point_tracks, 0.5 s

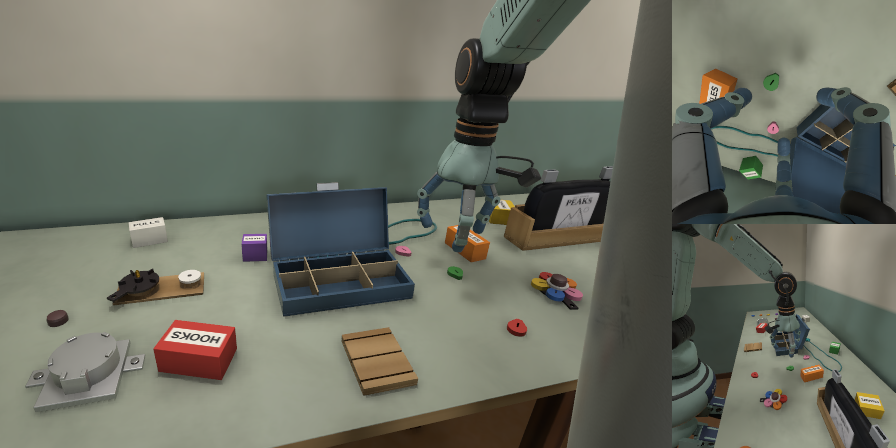R 198 9 658, -6 90 44, -93 11 -35, 82, tips 0 -49 147, 42 25 146, -42 24 146. Base. Camera 386, 4 -90 -44
0: (468.7, 158.7, 0.606)
1: (478.4, 224.9, 0.676)
2: (428.1, 232.0, 0.641)
3: (0.000, -0.049, 0.147)
4: (0.042, 0.025, 0.146)
5: (-0.042, 0.024, 0.146)
base: (0.000, 0.000, 0.000)

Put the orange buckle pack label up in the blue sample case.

0: (479.1, 157.6, 0.688)
1: (487.4, 215.9, 0.760)
2: (444.5, 223.6, 0.722)
4: (0.043, 0.025, 0.146)
5: (-0.043, 0.024, 0.146)
